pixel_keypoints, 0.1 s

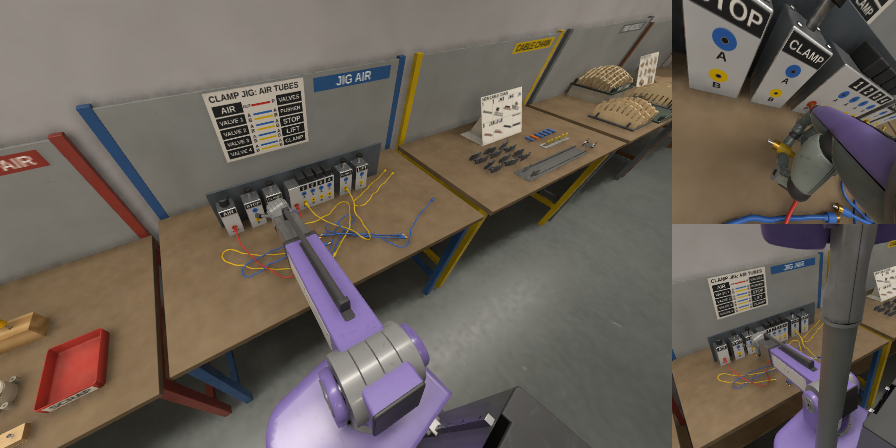R -218 17 1078, -3 73 68, 7 -68 73, 0, tips 18 36 104, 19 58 103, 7 33 70, -8 29 64, -17 31 57. Base. Camera 838, 0 -68 -73

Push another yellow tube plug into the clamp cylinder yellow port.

R450473498450507496452503496t502515491i504484489m500500500r500500499l501499502 B500500500
